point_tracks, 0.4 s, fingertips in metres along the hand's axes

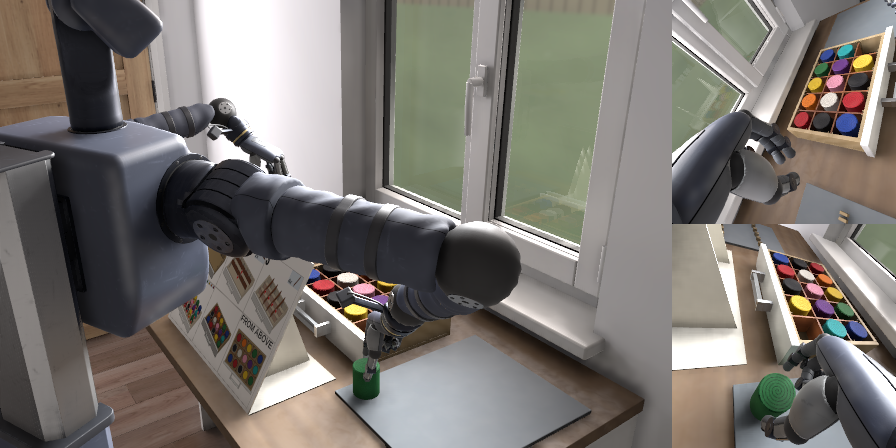R 58 254 1159, -24 89 38, 1 -39 92, 40, tips 15 9 124, 15 85 125, 6 44 74, -10 40 66, -21 39 60. L -162 -87 1562, 10 93 36, -97 1 24, 16, tips 15 -31 125, 24 -62 125, 7 -63 125, -10 -40 66, -21 -39 60. Camera 753, -2 -93 -38
0: (384.1, 305.7, 1.113)
1: (367.1, 370.1, 1.132)
2: (365.9, 350.7, 1.187)
3 thumb: (0.015, 0.009, 0.124)
4 index: (0.015, 0.085, 0.125)
5 middle: (0.006, 0.044, 0.074)
6 ring: (-0.010, 0.040, 0.066)
7 little: (-0.021, 0.039, 0.060)
10: (263.1, 141.4, 1.519)
11: (263.3, 188.5, 1.567)
12: (276.8, 188.1, 1.558)
13 thumb: (0.015, -0.031, 0.125)
14 index: (0.024, -0.062, 0.125)
15 middle: (0.007, -0.063, 0.125)
16 ring: (-0.010, -0.040, 0.066)
17 little: (-0.021, -0.039, 0.060)

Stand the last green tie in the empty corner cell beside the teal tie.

0: (384.2, 308.7, 1.116)
1: (367.3, 372.7, 1.135)
2: (366.1, 353.7, 1.189)
3 thumb: (0.015, 0.011, 0.124)
4 index: (0.015, 0.083, 0.125)
6 ring: (-0.010, 0.041, 0.066)
10: (263.2, 141.5, 1.520)
11: (263.3, 188.5, 1.567)
12: (276.9, 188.1, 1.558)
13 thumb: (0.015, -0.032, 0.125)
15 middle: (0.007, -0.064, 0.125)
